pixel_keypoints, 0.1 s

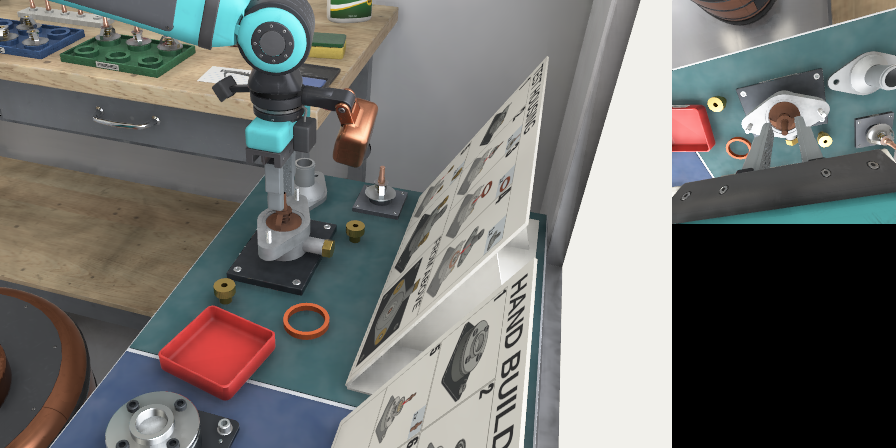R -74 -42 867, -3 82 57, 29 -54 79, 30. Camera 569, 3 -82 -57

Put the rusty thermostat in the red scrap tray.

R443332500442459514447447487
